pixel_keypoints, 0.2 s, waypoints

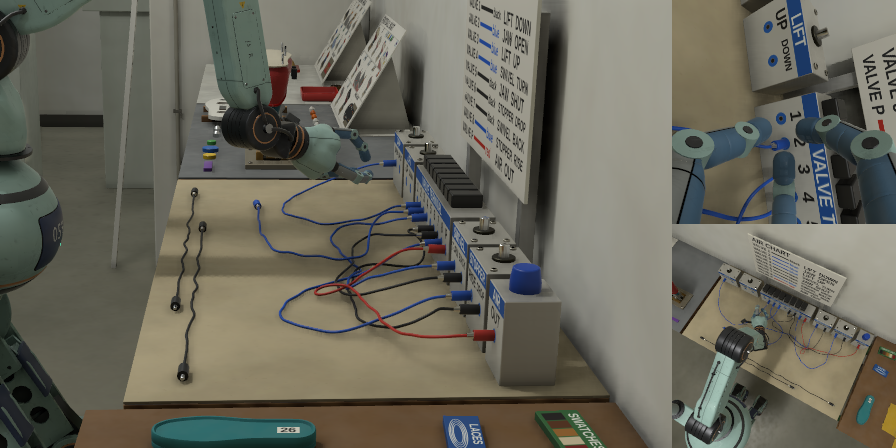R 42 -99 1963, 71 23 67, 70 -37 -62, 22, tips 0 -19 147, 16 9 146, -17 10 147. Base. Camera 1344, 2 -96 -28

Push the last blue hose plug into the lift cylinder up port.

R472385500503421506524404507t500500500i501500501m500500500 B500500500
